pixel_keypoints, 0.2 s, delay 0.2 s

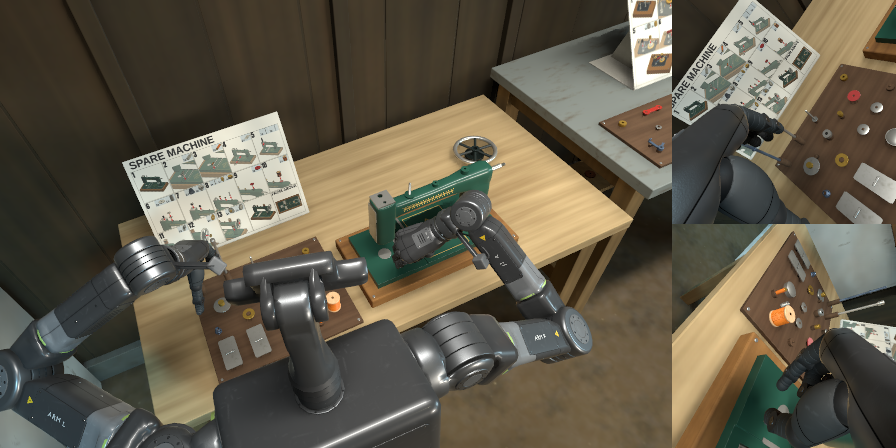R 170 88 1152, -6 35 93, -93 32 -18, 10, tips 15 29 124, 15 64 125, 6 44 74, -9 40 66, -21 39 60. L -252 114 957, 8 66 75, -6 75 -66, 96, tips 15 12 123, 21 -106 124, 4 -106 125, -13 -107 122, -28 -104 102. Base. Camera 1036, -8 -66 -75

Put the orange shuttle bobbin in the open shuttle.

R549541485548572479540577481t500500500i500500500m500500499r500500500l500500500 L352527501t500500500m500500500 B500500500
